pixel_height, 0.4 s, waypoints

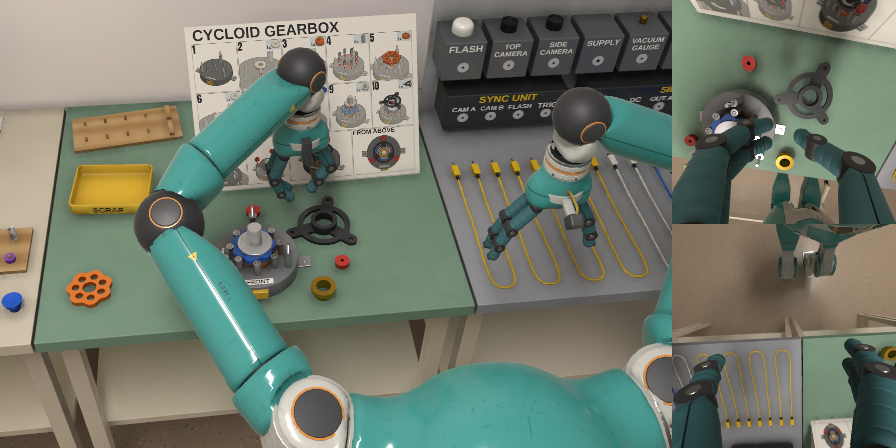R 332 875 815, 0 100 0, -99 0 -13, 126, tips 0 -75 146, 12 74 147, -12 74 147. L -24 952 997, 0 100 1, 96 0 27, 22, tips 0 19 144, 12 -19 146, -12 -20 146. Base. Camera 1081, 3 72 69, 100 -4 0

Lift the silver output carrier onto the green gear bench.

R540241205 L259212123499515500507t500505501i500497501m500497501 B500500500
